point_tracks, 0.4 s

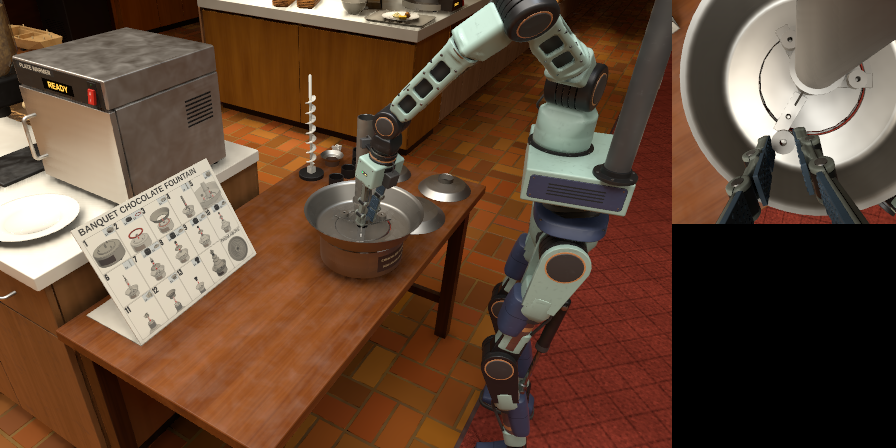R 78 -22 1373, -15 72 68, 76 -35 55, 24. Base. Camera 923, 1 -84 -54
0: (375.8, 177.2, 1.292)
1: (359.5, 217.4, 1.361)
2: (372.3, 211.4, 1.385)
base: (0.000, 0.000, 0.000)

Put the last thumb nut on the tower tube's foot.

0: (371.8, 183.2, 1.314)
1: (357.7, 221.7, 1.386)
2: (367.3, 217.5, 1.404)
